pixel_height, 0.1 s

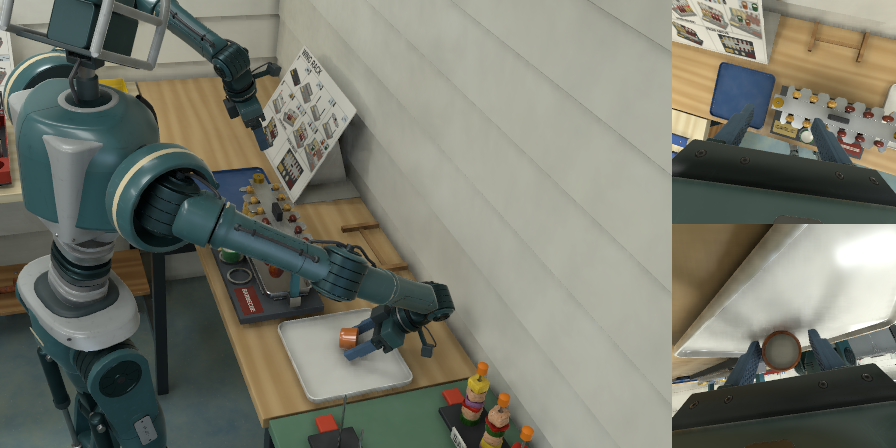R 145 1186 1318, -72 69 12, -17 -1 -99, 66. L -95 905 1681, 26 92 30, 38 18 -90, 80. Base. Camera 1209, 5 56 83, 100 -9 0

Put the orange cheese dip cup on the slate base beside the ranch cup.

R353341024500500500500 L256131304
